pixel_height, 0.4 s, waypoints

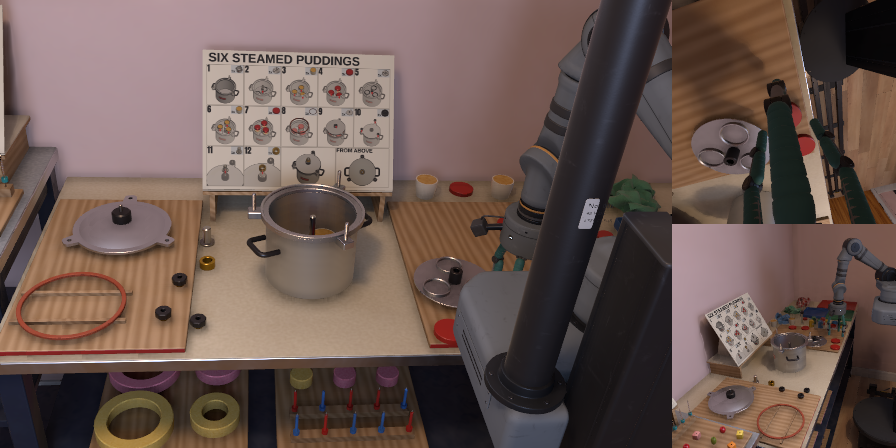R 376 800 1006, 0 100 0, 53 0 -85, 84. Base. Camera 864, 4 54 84, 100 -7 0

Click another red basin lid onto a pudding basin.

R511312050500499500500 B500500500
